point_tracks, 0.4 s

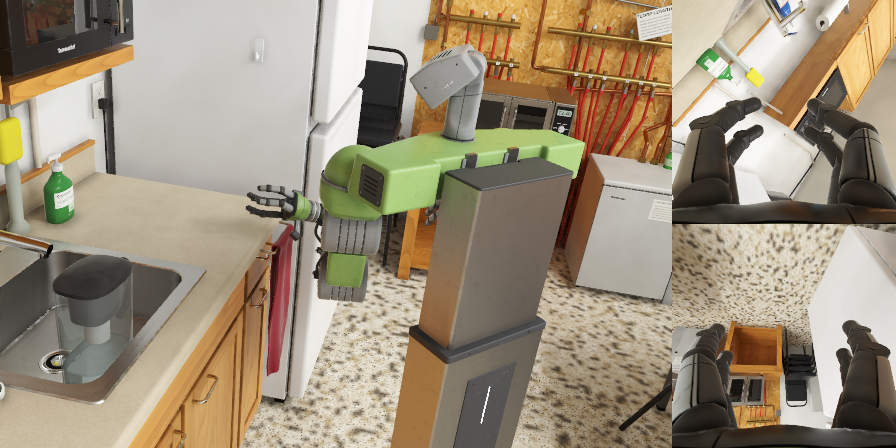R 353 -12 2028, -8 52 85, -99 -10 -3, 126, tips 18 -74 147, 18 74 147, -18 74 147, -18 -74 147. L -210 -67 1766, -86 -20 -47, 51 -23 -83, 50, tips 19 33 147, 18 -33 146, -18 -33 146, -18 33 146. Camera 1709, 10 -91 -41
0: (460.5, 197.3, 1.926)
1: (474.9, 221.5, 2.031)
2: (427.3, 216.8, 2.026)
3: (0.018, -0.074, 0.147)
4: (0.018, 0.074, 0.147)
5: (-0.018, 0.074, 0.147)
6: (-0.018, -0.074, 0.147)
10: (295.9, 207.1, 1.823)
11: (261.2, 194.2, 1.737)
12: (250.3, 201.2, 1.795)
13: (0.019, 0.033, 0.147)
14: (0.018, -0.033, 0.146)
15: (-0.018, -0.033, 0.146)
16: (-0.018, 0.033, 0.146)

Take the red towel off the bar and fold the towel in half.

0: (460.5, 197.3, 1.926)
1: (474.8, 221.5, 2.030)
2: (427.3, 216.7, 2.026)
10: (315.9, 208.5, 1.844)
11: (281.5, 187.6, 1.775)
12: (271.0, 200.9, 1.828)
14: (0.018, -0.034, 0.146)
